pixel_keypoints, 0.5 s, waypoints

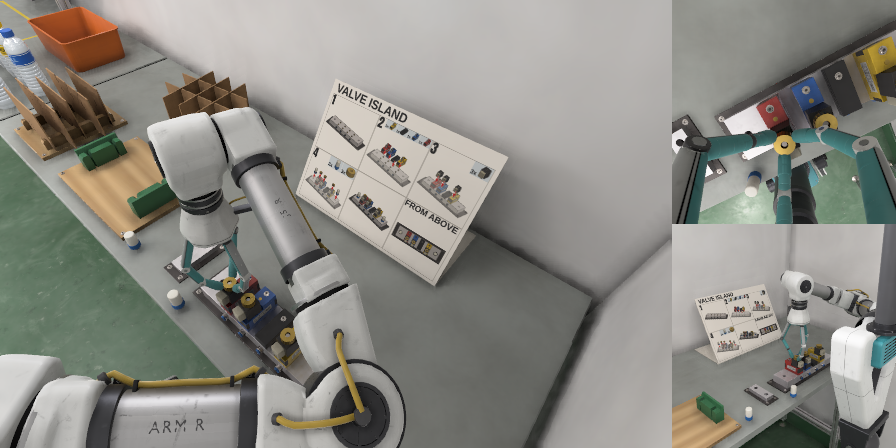R -193 104 684, -2 67 74, -15 73 -67, 20, tips 0 -16 199, 15 8 199, -14 9 199. Base. Camera 696, 2 -66 -75

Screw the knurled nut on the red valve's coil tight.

R379521498398567504388602493t500494500i504502500m495502500
